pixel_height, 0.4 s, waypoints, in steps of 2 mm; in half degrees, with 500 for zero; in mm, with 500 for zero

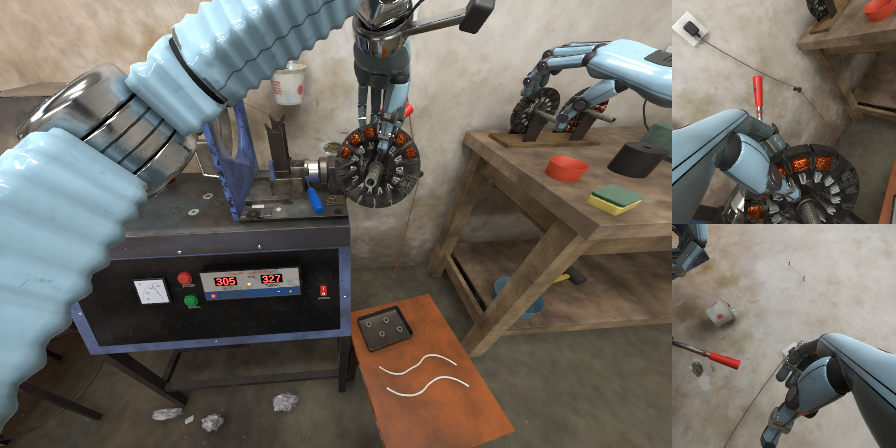R 390 114 472, -4 80 59, -50 -53 69, 70, tips 16 46 128, 25 132 128, 7 133 127, -11 133 122, -27 136 106. L 85 158 409, -10 97 -21, -30 -23 -93, 16, tips 16 -70 128, 25 -104 127, 6 -103 127, -11 -102 122, -28 -103 106. Camera 1225, 0 65 76, 100 0 0

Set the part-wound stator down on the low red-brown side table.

R548104556500500500499t500500500i500500500m500500500r500500500l500500500 L435212498478518505485t501485495i498512496m501506498r500503499l501501500
